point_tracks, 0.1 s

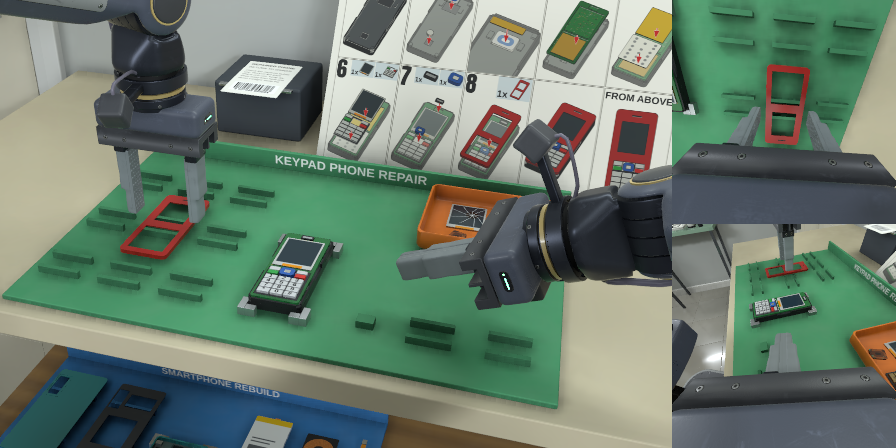R 70 37 723, -81 17 56, 43 -46 77, 0. L -181 -21 849, -1 85 52, -96 -15 22, 60. Camera 468, 2 -85 -52
0: (539.1, 243.0, 0.655)
1: (408.7, 269.6, 0.715)
2: (416.7, 258.5, 0.730)
10: (153.0, 97.8, 0.786)
11: (130.7, 197.9, 0.858)
12: (199.6, 208.7, 0.840)

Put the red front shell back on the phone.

0: (539.4, 243.1, 0.655)
1: (408.8, 269.9, 0.714)
2: (417.0, 258.3, 0.730)
10: (153.8, 102.3, 0.789)
11: (131.0, 201.4, 0.860)
12: (199.8, 212.6, 0.843)
